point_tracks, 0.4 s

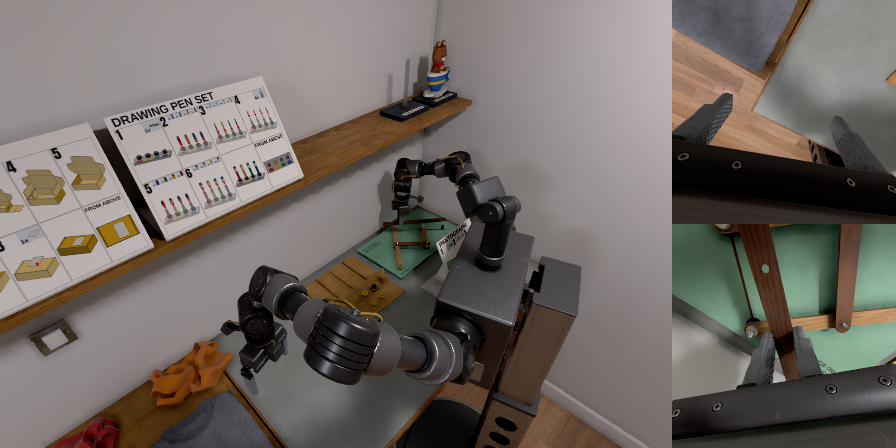R 305 -13 1826, 4 80 60, 8 59 -80, 22. L -164 356 942, 4 80 59, 49 -53 69, 110. Base. Camera 1201, -4 -80 -59
0: (400.8, 199.2, 1.754)
1: (398.2, 217.8, 1.842)
2: (400.2, 223.0, 1.809)
10: (260.6, 337.4, 0.871)
11: (283.6, 348.0, 0.987)
12: (251.2, 390.1, 0.898)
base: (0.000, 0.000, 0.000)

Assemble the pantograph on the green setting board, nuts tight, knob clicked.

0: (409.3, 195.7, 1.797)
1: (407.2, 215.3, 1.876)
2: (407.9, 217.7, 1.860)
10: (260.5, 337.7, 0.871)
11: (283.5, 348.2, 0.987)
12: (251.0, 390.3, 0.898)
